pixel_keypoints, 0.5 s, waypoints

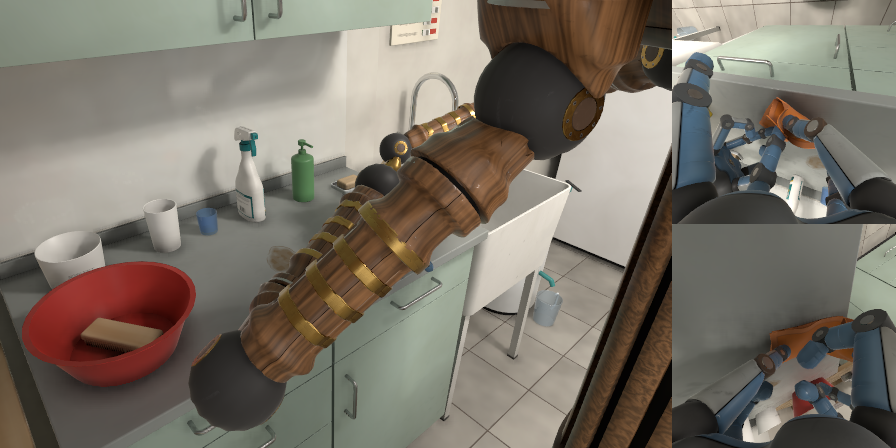R 59 79 1176, -32 95 -1, -46 -17 -87, 14, tips 0 1 179, 34 0 132, 0 34 132, -35 0 132. L 82 92 1051, 3 55 83, -7 83 -55, 0, tips 0 11 181, 124 0 173, 0 -6 182, -124 0 173. Camera 664, 1 -87 -49

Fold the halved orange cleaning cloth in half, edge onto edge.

R538479501526547504519545498t500493503i501500500m500500500r500500500 L536477557533546523532534532t500471481i494500503m500542471r509500504
